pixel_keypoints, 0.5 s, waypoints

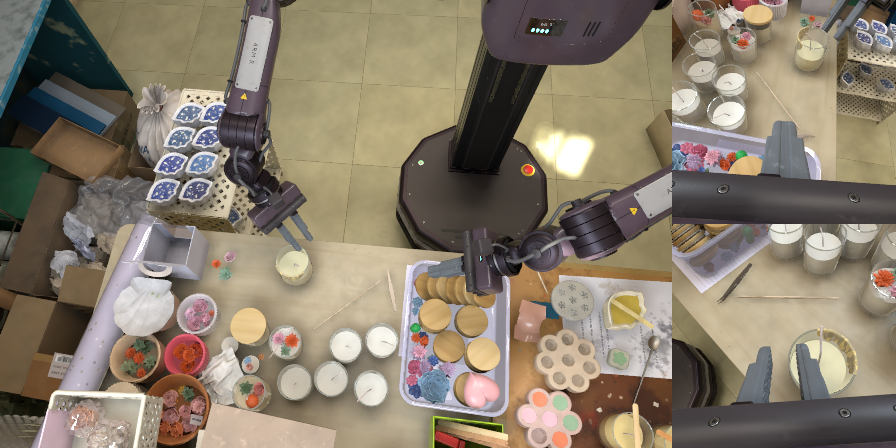R -73 35 1090, 50 72 48, -73 65 -22, 22. L 188 89 959, -72 24 64, 3 -92 38, 0. Camera 1143, -6 -38 -92

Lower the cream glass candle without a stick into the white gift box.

R439480534475529534461548534 L657550500
